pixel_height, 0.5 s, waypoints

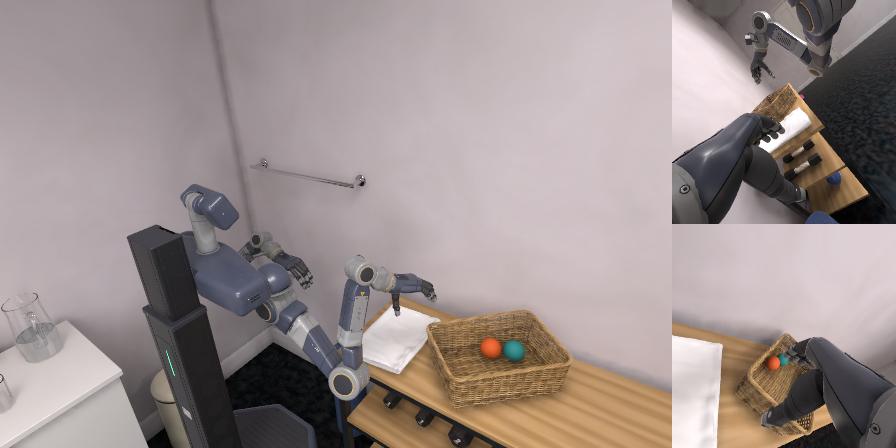R 164 743 999, 25 96 9, 90 -26 35, 90, tips 15 -6 125, 21 100 126, 3 99 125, -13 100 122, -28 99 105. L -218 849 1293, 32 90 -28, -68 43 59, 89, tips 15 5 124, 21 -99 125, 4 -98 125, -13 -99 122, -27 -96 107. Camera 999, -4 42 91, 100 8 0

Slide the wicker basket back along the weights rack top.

R411302257500500501501t500500500i500500500m500501500r500501500l500501500 L296285150500500500501t500501500i500500500m500499500r500499500l499496498
